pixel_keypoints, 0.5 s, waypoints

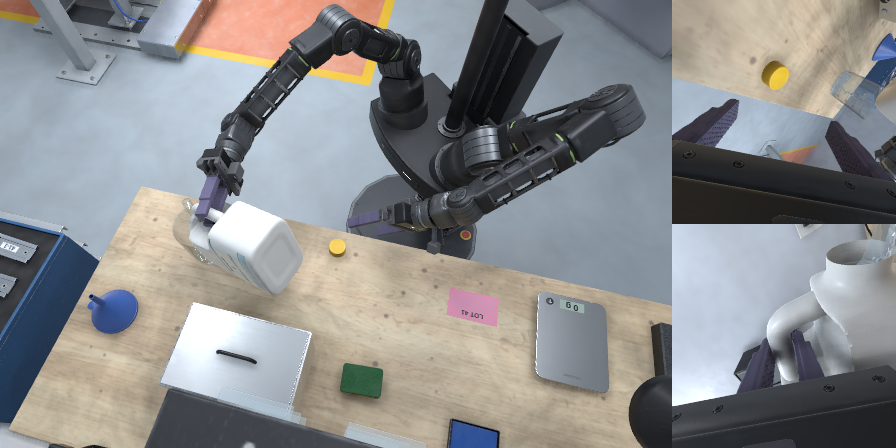R -270 -16 894, -13 82 -56, 24 57 78, 24. L 80 7 1090, -76 17 63, -65 -18 -74, 110. Camera 1983, 0 -46 -89

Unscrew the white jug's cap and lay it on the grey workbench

R386422499368482508373491487 L571490499515496500545509500
